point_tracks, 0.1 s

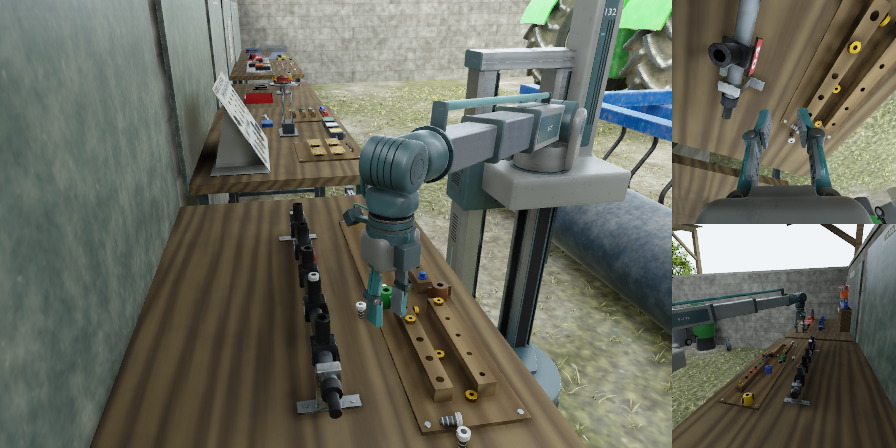R 77 129 713, 1 91 42, 82 -24 52, 34. Camera 568, -1 -91 -41
0: (389.2, 237.1, 0.663)
1: (371.9, 314.6, 0.699)
2: (399.3, 302.7, 0.727)

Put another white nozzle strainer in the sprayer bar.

0: (425.3, 264.6, 0.624)
1: (405.1, 345.2, 0.660)
2: (433.7, 331.9, 0.686)
